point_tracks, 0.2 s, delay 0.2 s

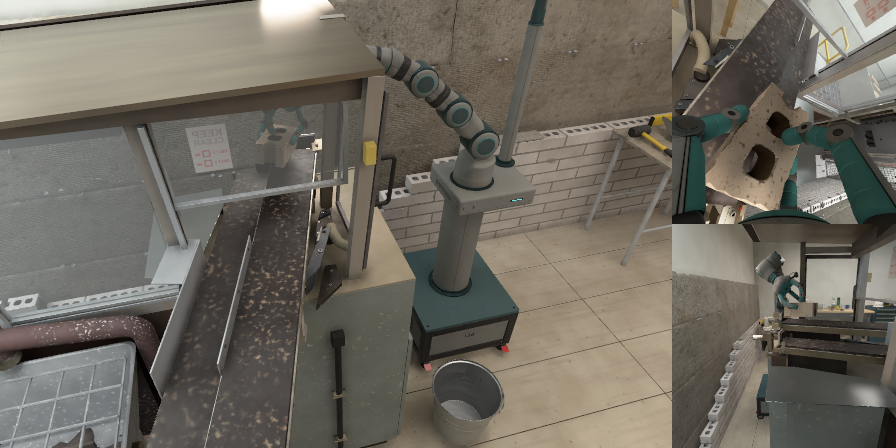R -193 -275 1447, -24 94 -26, -96 -26 -8, 60, tips 0 -63 179, 6 4 165, -36 33 178. Camera 1965, -2 -78 -62
0: (282.2, 98.9, 1.478)
1: (284.3, 136.7, 1.450)
2: (259.0, 129.4, 1.444)
3: (0.000, -0.063, 0.179)
4: (0.006, 0.004, 0.165)
5: (-0.036, 0.033, 0.178)

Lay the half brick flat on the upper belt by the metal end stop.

0: (286.8, 98.7, 1.492)
1: (290.7, 135.4, 1.465)
2: (270.0, 130.9, 1.454)
3: (0.000, -0.031, 0.171)
4: (0.006, 0.004, 0.164)
5: (-0.011, -0.004, 0.161)
